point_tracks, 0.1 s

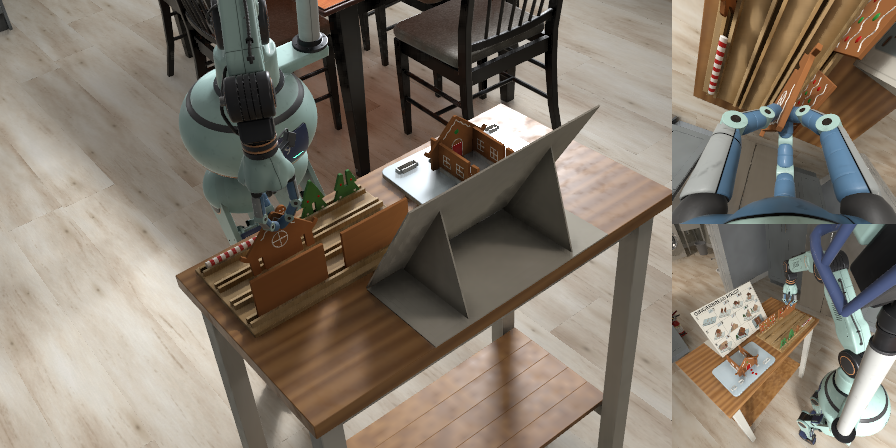R -105 -5 1522, 12 78 62, 57 46 -68, 3, tips 0 -11 147, 5 6 146, -6 6 144. Base. Camera 1080, -12 -77 -62
0: (263.3, 164.0, 1.447)
1: (271.7, 217.0, 1.529)
2: (278.4, 222.9, 1.514)
3: (0.000, -0.011, 0.147)
4: (0.005, 0.006, 0.146)
5: (-0.006, 0.006, 0.144)
base: (0.000, 0.000, 0.000)

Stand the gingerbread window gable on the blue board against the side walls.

0: (287.4, 146.5, 1.456)
1: (291.9, 197.9, 1.544)
2: (303.8, 207.7, 1.518)
3: (0.000, 0.013, 0.133)
4: (-0.020, -0.011, 0.124)
5: (0.016, -0.009, 0.126)
